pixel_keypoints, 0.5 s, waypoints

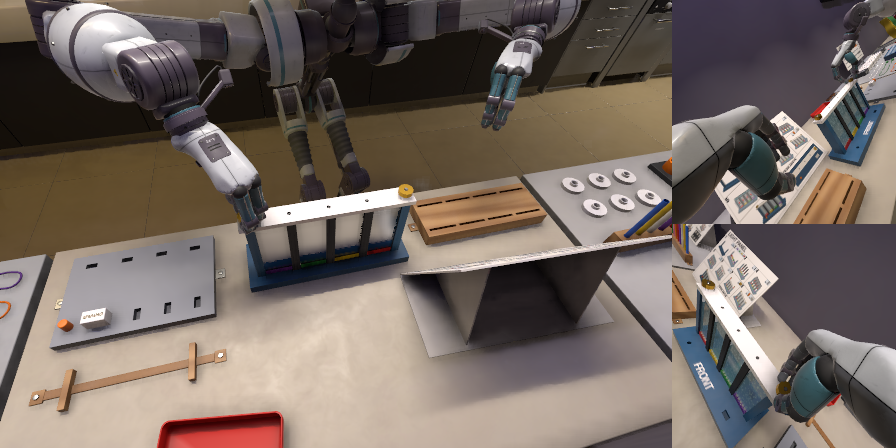R -165 -22 622, 0 64 77, 66 58 -48, 21, tips 21 36 153, 30 77 154, 6 77 155. L 341 -232 747, -19 89 42, 33 -35 88, 31, tips 21 -32 153, 30 -83 155, 6 -84 155. Camera 669, 2 -63 -78

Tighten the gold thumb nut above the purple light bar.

R397405501412474497409489500t502514496i500493497m501492497 L674252500652339499653342499t500500500i500500500m500500500
